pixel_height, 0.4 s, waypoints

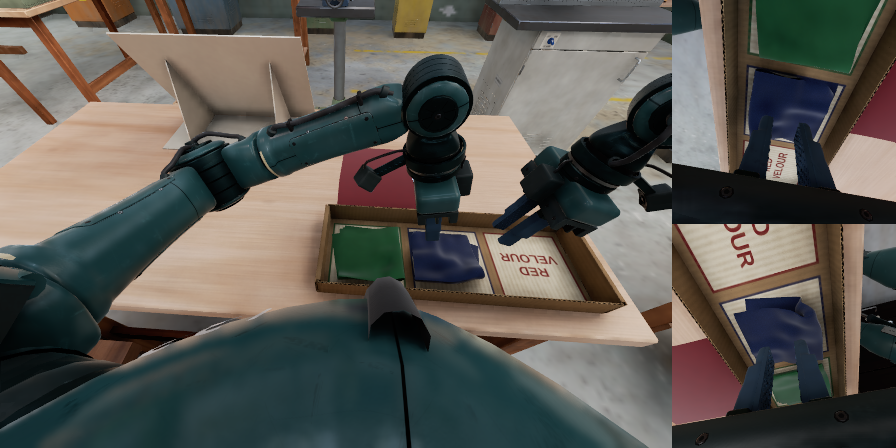R 270 324 240, -26 97 2, -11 0 -99, 22. L 153 324 249, 26 96 -4, 11 1 99, 22. Base. Head 10 52. Camera 441, 0 79 62, 100 0 0

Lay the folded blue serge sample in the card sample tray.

R500233103501509505545 L413206117500499500522 B500500500 E499500
